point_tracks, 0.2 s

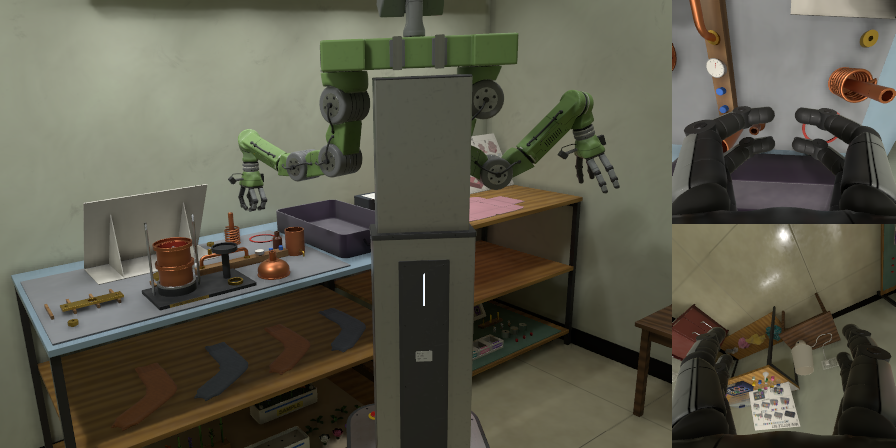R 802 -129 1824, 37 89 27, -8 -26 96, 126, tips 18 -74 147, 18 74 147, -18 74 147, -18 -74 147. L -306 -48 2195, 1 97 23, -59 -18 79, 19, tips 18 18 131, 18 -17 130, -18 -17 130, -18 17 130. Base. Camera 1454, -4 -96 -26
0: (586.6, 144.7, 1.792)
1: (609.1, 185.7, 1.754)
2: (585.3, 176.4, 1.895)
3: (0.018, -0.074, 0.147)
4: (0.018, 0.074, 0.147)
5: (-0.018, 0.074, 0.147)
6: (-0.018, -0.074, 0.147)
10: (250.4, 177.6, 2.167)
11: (249.4, 209.0, 2.210)
12: (254.5, 210.8, 2.179)
13: (0.018, 0.018, 0.131)
14: (0.018, -0.017, 0.130)
15: (-0.018, -0.017, 0.130)
16: (-0.018, 0.017, 0.130)
base: (0.000, 0.000, 0.000)

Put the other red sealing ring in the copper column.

10: (257.3, 180.7, 2.226)
11: (257.4, 210.9, 2.274)
12: (261.1, 213.0, 2.239)
14: (0.018, -0.018, 0.130)
15: (-0.018, -0.018, 0.131)
16: (-0.018, 0.018, 0.130)
